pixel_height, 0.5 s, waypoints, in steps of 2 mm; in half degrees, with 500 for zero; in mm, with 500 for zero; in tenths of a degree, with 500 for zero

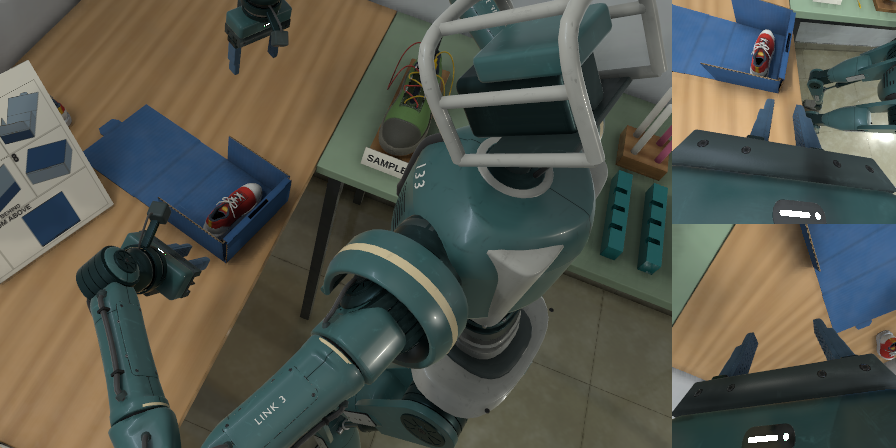R -44 833 910, -7 100 7, -77 -1 -64, 79. L -111 894 505, 41 71 57, 81 0 -58, 28. Base. Camera 1838, 11 83 55, 99 -13 0

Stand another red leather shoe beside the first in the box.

R235058501504486503500 L192256472 B500500500
